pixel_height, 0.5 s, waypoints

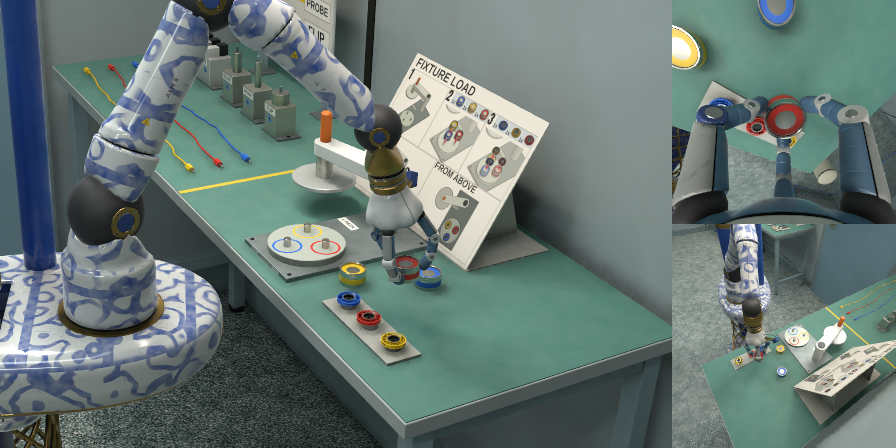R 152 878 1594, 24 97 3, 60 -12 -79, 42, tips 0 -28 146, 25 14 145, -26 14 146. Base. Camera 973, 2 45 89, 100 -4 0

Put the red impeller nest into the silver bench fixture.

R330222090501462499485t500515494i482489492m520489491 B500500500
